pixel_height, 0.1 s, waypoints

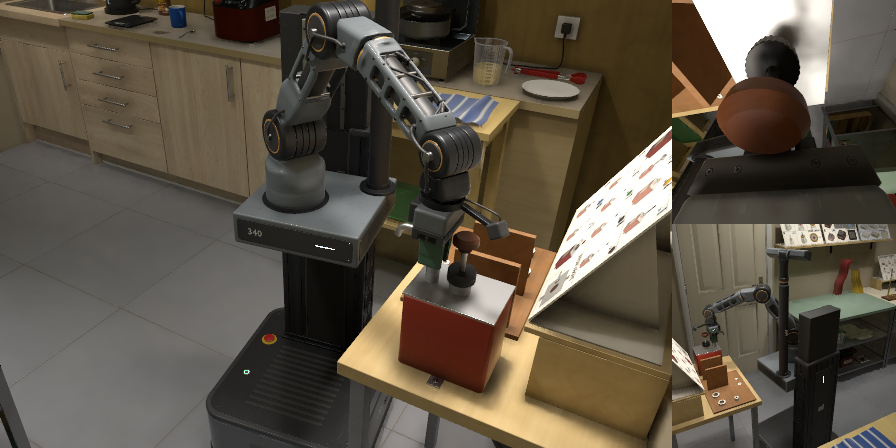R 170 545 818, -3 100 2, -51 0 -86, 20. Base. Camera 748, 1 51 86, 100 -1 0

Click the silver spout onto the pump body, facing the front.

R433254204501500501494 B500500500
